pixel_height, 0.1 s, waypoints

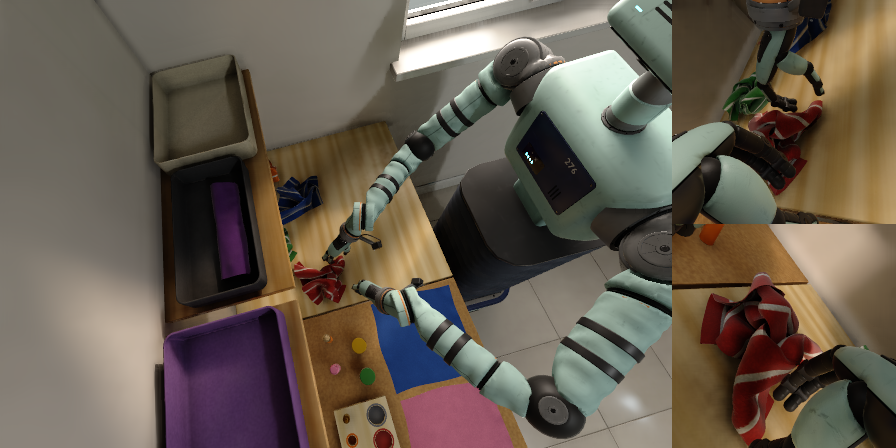R -54 923 286, 0 100 0, -87 0 -49, 36, tips 13 15 104, 17 64 105, 3 64 105. L 36 873 157, 0 100 0, 86 0 -52, 32, tips 13 -17 105, 17 -62 105, 3 -62 105. Base. Camera 955, -6 92 40, 100 7 0

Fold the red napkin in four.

R337258014499499500499t500500500i500500500m500499500 L368293081500501501499t500500500i500500500m500500500
